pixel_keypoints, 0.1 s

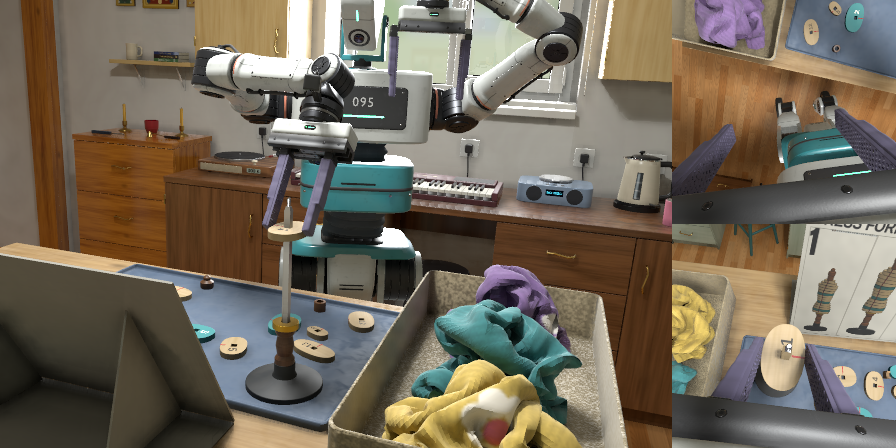R -70 0 945, -24 92 -31, -93 -13 34, 53. L 186 -271 1304, -4 97 25, -100 -4 -3, 128. Base. Camera 514, 4 -97 -25

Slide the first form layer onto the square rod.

R472417507472527509433519505 L593212500 B500500500
